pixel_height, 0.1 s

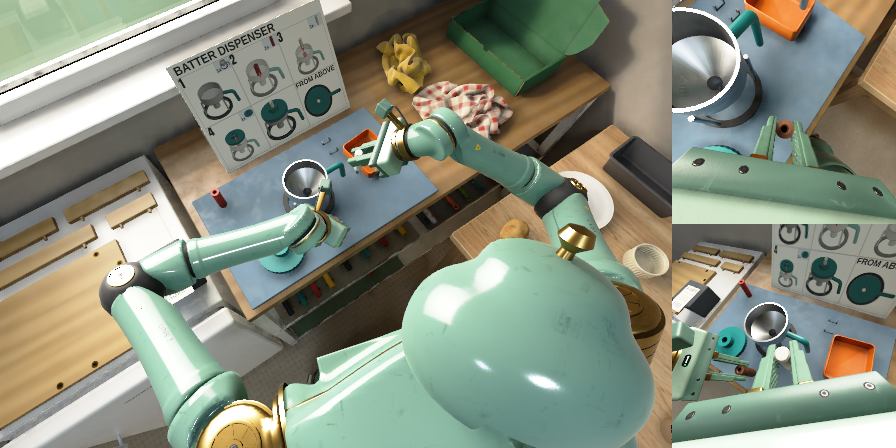R 34 671 447, -70 68 23, 31 0 95, 17. L -17 785 339, 28 86 43, 84 0 -54, 21. Base. Camera 877, -2 92 39, 100 2 0

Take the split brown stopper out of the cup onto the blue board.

R355156206500500500483 L334223082500500500480 B500500500
